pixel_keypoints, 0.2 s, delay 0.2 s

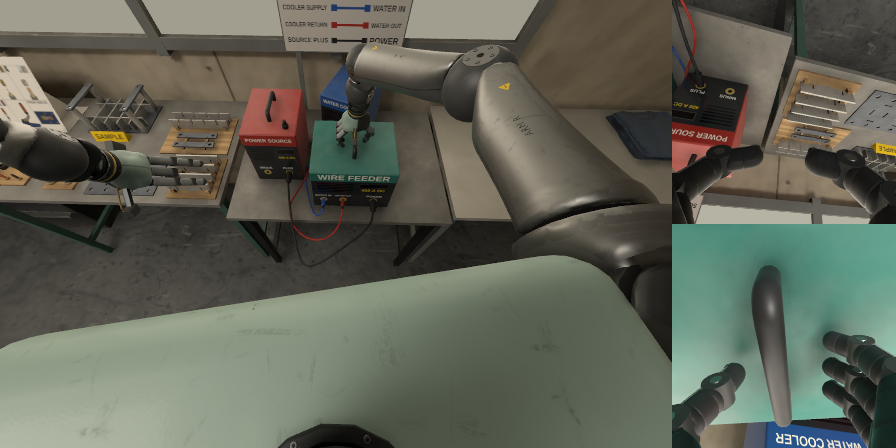R 65 -312 822, 0 19 98, -100 -3 1, 63, tips 0 -42 145, 23 39 146, 0 39 146, -23 40 146. L -439 -115 563, -7 -6 100, -99 13 -6, 30, tips 0 25 129, 23 -103 129, 0 -23 130, -23 -102 129. Base. Camera 844, 0 -44 -90

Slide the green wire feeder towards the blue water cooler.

R520325454531361460504360461t500500500i500500500m500500500r500500500 L283418500316433500334429499t500500500i500500500m500500500r500500500 B500500500
